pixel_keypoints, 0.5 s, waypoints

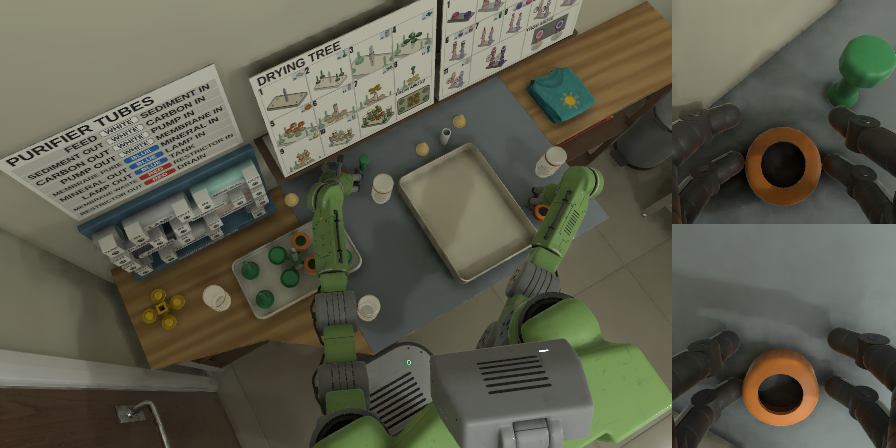R 627 -51 1473, 6 21 98, 91 39 -14, 57, tips 18 -36 147, 18 36 146, -18 36 146, -18 -37 146. L 23 -155 1502, 20 -36 91, 96 27 -10, 56, tips 18 36 147, 18 -36 146, -18 -36 146, -18 36 146. Base. Camera 1397, -1 -33 -95

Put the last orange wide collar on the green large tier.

R722458499697467499718480500t500505500i500495500m500495501r500505500 L499440500516427500496419499t500495500i500505500m500506500r500494500 B500500500
